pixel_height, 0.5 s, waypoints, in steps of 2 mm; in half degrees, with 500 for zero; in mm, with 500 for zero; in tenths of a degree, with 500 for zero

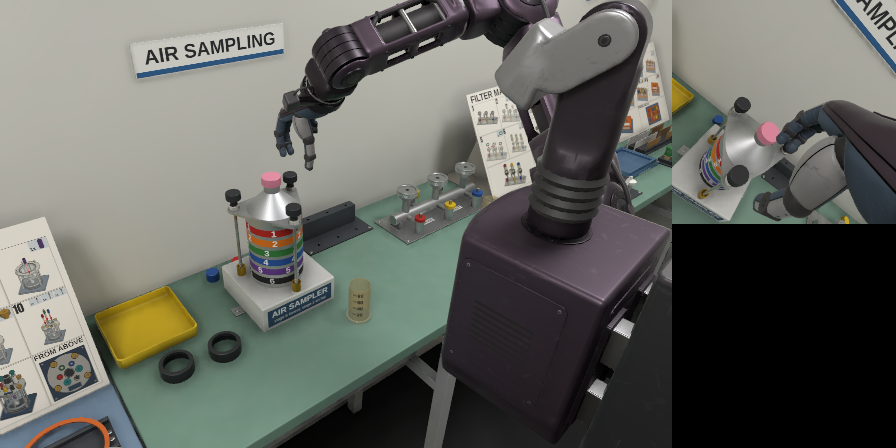R -59 353 750, 0 100 0, -60 0 80, 50, tips 12 8 105, 20 70 105, 5 71 105, -8 34 55, -18 33 49. Base. Camera 1487, 1 54 84, 100 -1 0

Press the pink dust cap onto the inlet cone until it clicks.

done
